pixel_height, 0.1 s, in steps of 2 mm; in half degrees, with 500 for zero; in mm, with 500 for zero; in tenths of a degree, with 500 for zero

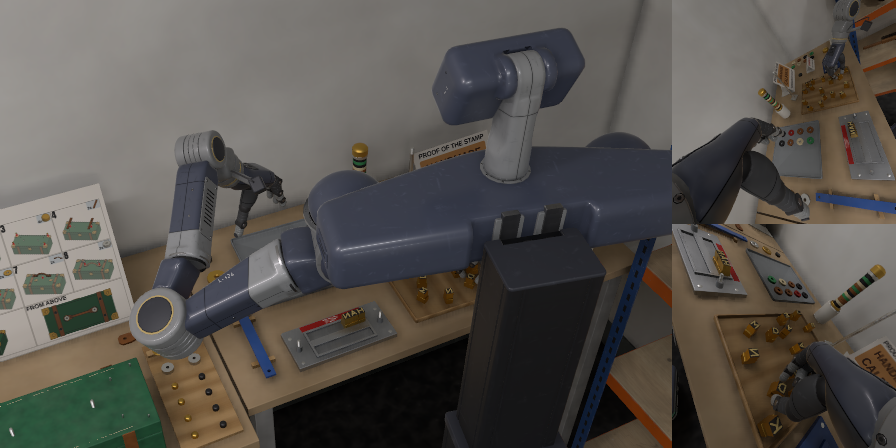R 304 1310 1315, 0 100 -1, -87 0 50, 11, tips 15 29 125, 15 65 125, 6 43 74, -10 40 66, -22 39 60. L -141 1041 1207, 0 100 0, -62 0 -79, 96, tips 15 12 123, 21 -106 124, 4 -106 125, -13 -107 122, -28 -104 102. Base. Camera 2147, 0 66 75, 100 0 0

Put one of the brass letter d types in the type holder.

R470275419500500500493t500506499i500496500m500500500l500500500 L259214553 B500500500
